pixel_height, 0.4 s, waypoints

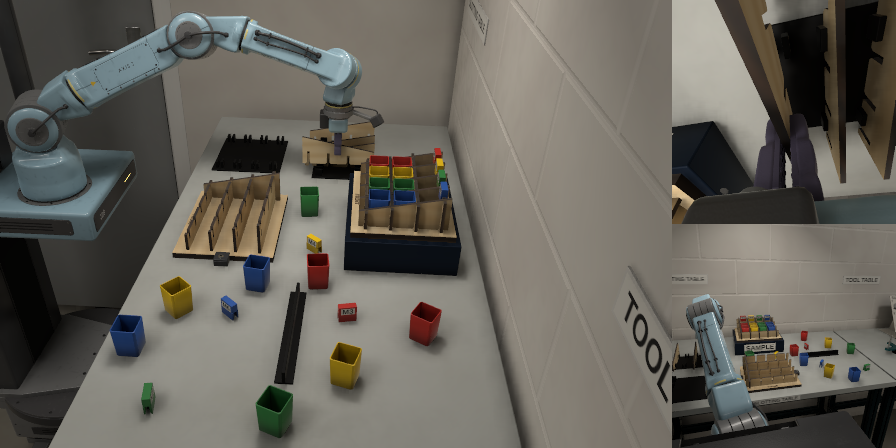R 19 655 1317, 0 100 0, 2 0 100, 5. Base. Camera 731, 1 55 83, 100 -2 0

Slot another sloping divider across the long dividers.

R328137114500464500495 B500500500
